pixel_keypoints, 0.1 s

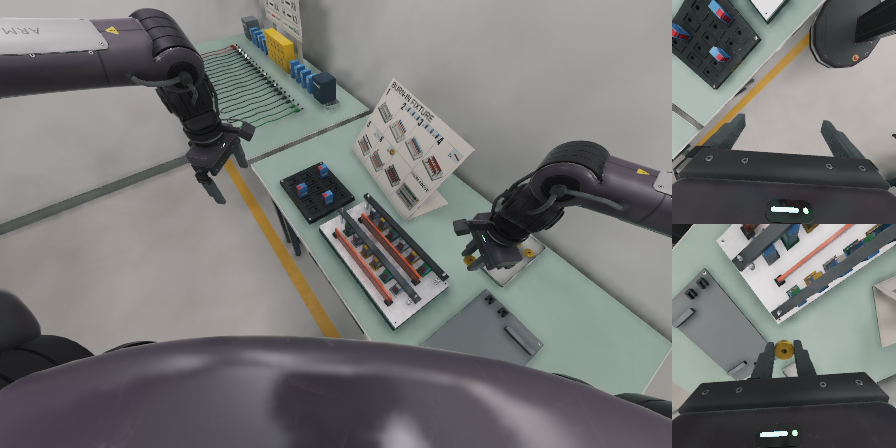R 322 85 569, 0 54 84, -7 -84 54, 27. L -252 -106 576, 1 55 84, -23 82 -53, 110. Base. Camera 699, 0 -54 -84

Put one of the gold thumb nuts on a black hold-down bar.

R648518494623561508620549483 L373371500383464500407406500 B500500500
